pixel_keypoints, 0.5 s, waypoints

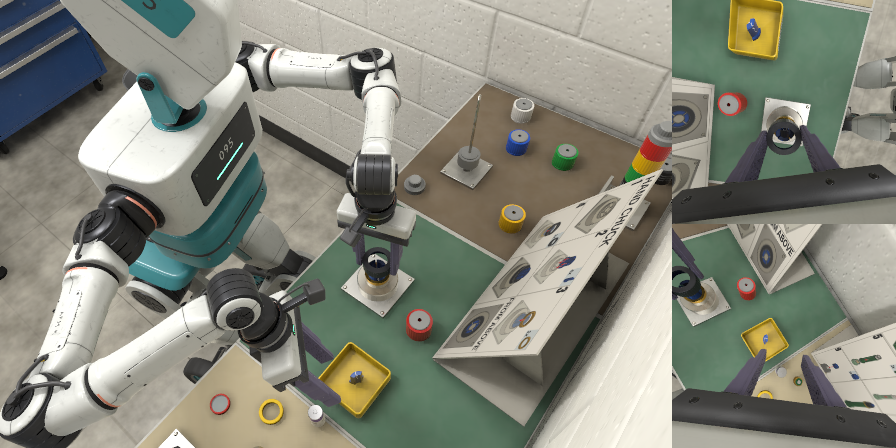R -14 244 837, 44 58 69, 16 70 -69, 64. L 81 74 1020, 8 58 81, -92 -26 29, 58. Camera 970, -8 -58 -81

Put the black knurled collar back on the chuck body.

R453679500487692500494763500 L538513516523556513555571517
